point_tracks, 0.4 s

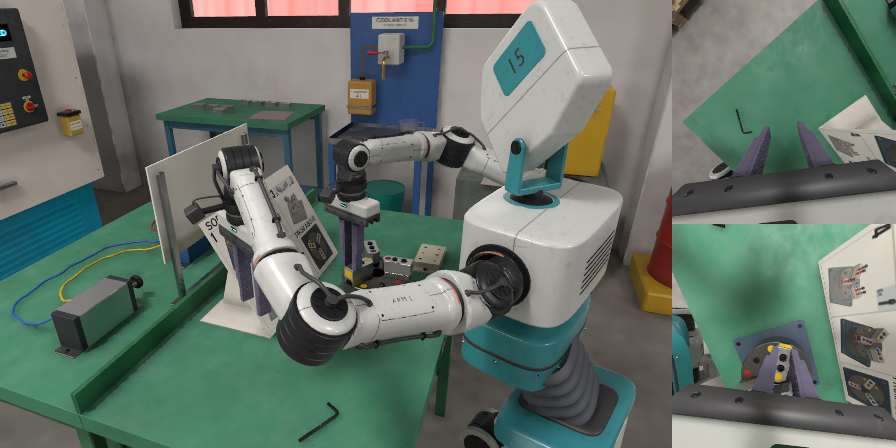R 37 89 1129, 2 91 42, -69 -29 66, 22. L -148 139 884, 2 90 43, -63 -32 71, 50. Base. Camera 697, -2 -91 -42
0: (350.6, 214.4, 1.078)
1: (357.5, 264.5, 1.115)
2: (344.8, 258.3, 1.143)
10: (247.6, 240.9, 0.833)
11: (244.7, 291.3, 0.909)
12: (264.1, 307.8, 0.860)
base: (0.000, 0.000, 0.000)

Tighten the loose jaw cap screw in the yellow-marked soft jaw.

0: (353.2, 214.5, 1.076)
1: (362.5, 261.3, 1.127)
2: (344.7, 262.0, 1.126)
